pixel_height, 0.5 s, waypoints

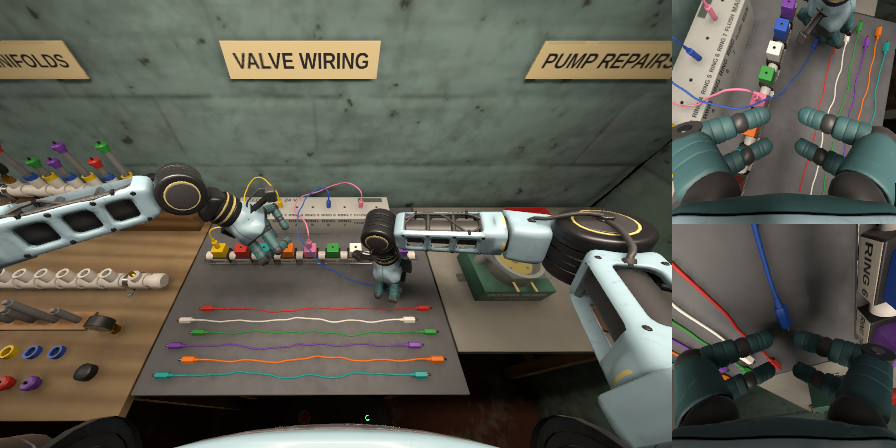R 156 557 269, 31 95 -8, 41 -5 91, 16, tips 19 -17 109, 19 16 109, -19 16 109, -19 -17 109. L -113 402 303, 57 81 16, 26 0 -96, 23, tips 19 20 109, 19 -19 109, -19 -19 109, -19 19 109. Base. Head 0 49. Camera 591, 0 75 66, 100 0 0

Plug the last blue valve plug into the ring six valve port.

R393284037491462488501t500500500i500500500m500500499r500499500 L284239189500500500499t500500500i500500500m500500500r500500500
